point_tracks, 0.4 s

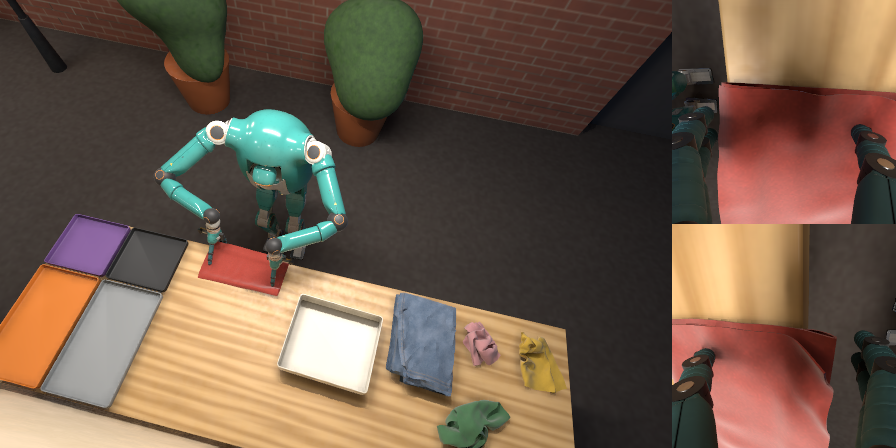R -590 134 1824, -12 73 68, 20 -65 73, 126, tips 0 -77 145, 12 74 147, -12 74 147. L -281 223 1772, -7 54 84, -22 81 -54, 126, tips 0 75 146, 12 -74 147, -12 -74 147. Base. Camera 2483, 5 -48 -87
0: (213.3, 233.0, 1.742)
1: (209.2, 260.9, 1.770)
2: (222.1, 240.1, 1.877)
3: (0.000, -0.077, 0.145)
4: (0.012, 0.074, 0.147)
5: (-0.012, 0.074, 0.147)
10: (275.0, 257.7, 1.671)
11: (271.7, 282.9, 1.732)
12: (281.1, 256.3, 1.812)
13: (0.000, 0.075, 0.146)
14: (0.012, -0.074, 0.147)
15: (-0.012, -0.074, 0.147)
base: (0.000, 0.000, 0.000)

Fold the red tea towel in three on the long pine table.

0: (213.3, 233.4, 1.743)
1: (209.2, 261.2, 1.772)
2: (222.1, 240.2, 1.878)
3: (0.000, -0.073, 0.146)
10: (273.7, 261.1, 1.662)
11: (271.3, 284.8, 1.733)
12: (280.6, 257.1, 1.802)
13: (0.000, 0.073, 0.146)
